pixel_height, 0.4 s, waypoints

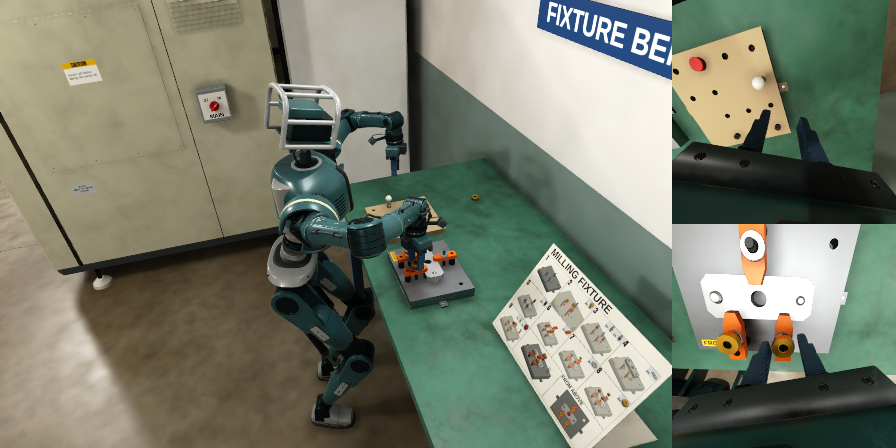R 148 980 1151, 0 100 0, 44 0 -90, 37. L 137 921 1655, 0 100 0, 29 0 96, 38. Base. Camera 1085, -6 57 82, 99 11 0

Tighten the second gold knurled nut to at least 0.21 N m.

R415262105500500500463 L394169163500501500500 B500501500
